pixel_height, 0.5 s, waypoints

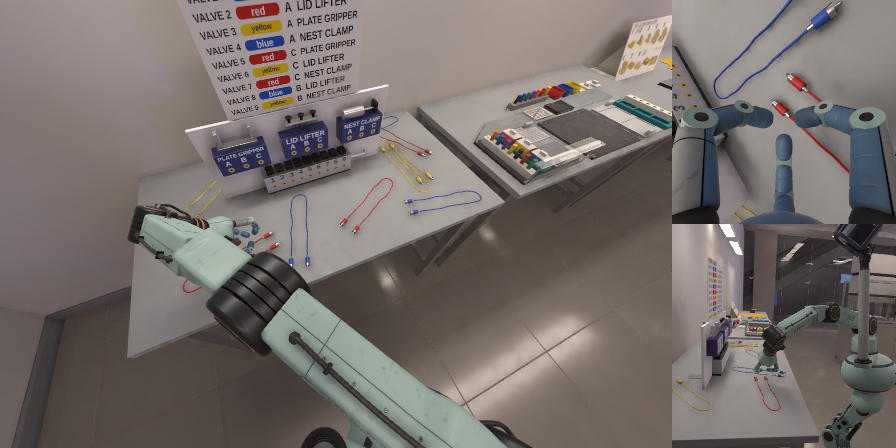R -254 594 342, 52 78 34, -65 62 -44, 24, tips 0 -20 132, 17 10 133, -17 10 133. Base. Head 19 57. Camera 673, 0 84 55, 100 0 0

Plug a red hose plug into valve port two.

R255244067500499501500t500500500i500500500m500500500
